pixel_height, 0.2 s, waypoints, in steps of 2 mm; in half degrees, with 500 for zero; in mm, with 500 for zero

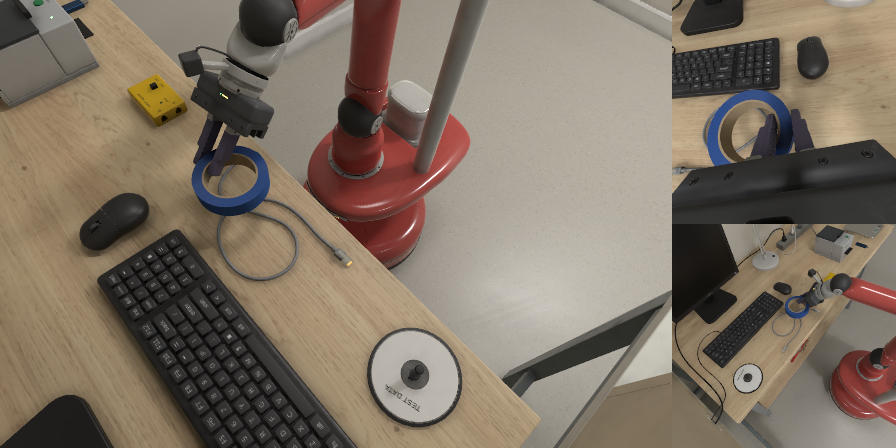R -183 517 397, -45 71 -55, -78 0 63, 21. Camera 1455, 2 87 49, 100 -2 0

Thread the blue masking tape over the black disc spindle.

R224178469500494500496
